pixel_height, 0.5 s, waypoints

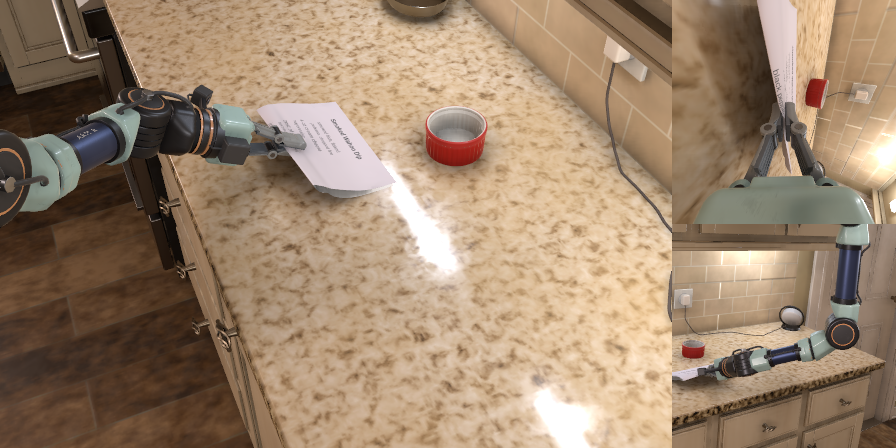R -89 738 899, 82 47 34, 43 -88 18, 1. Base. Camera 771, -3 71 70, 100 4 0

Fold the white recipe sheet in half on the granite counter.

R290150023500500500499 B500500500
